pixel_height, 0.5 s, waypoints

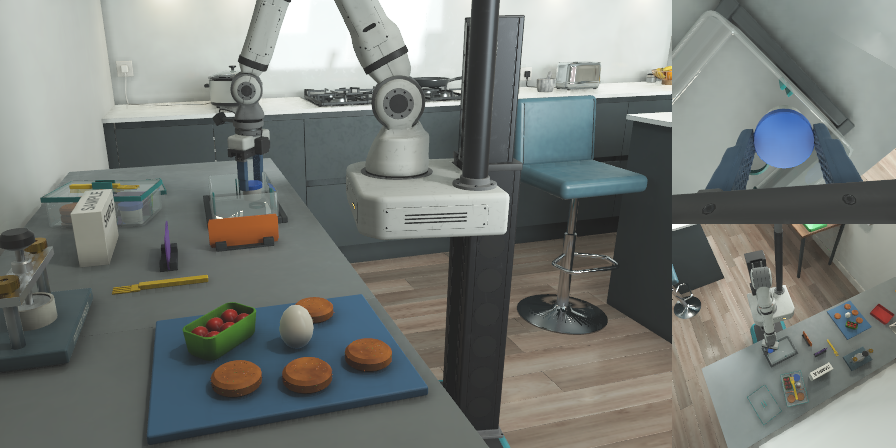R -210 332 1325, -3 100 8, 43 -6 90, 50. Base. Camera 383, -1 32 95, 100 2 0

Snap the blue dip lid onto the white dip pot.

R250183046500500500490 B500500500
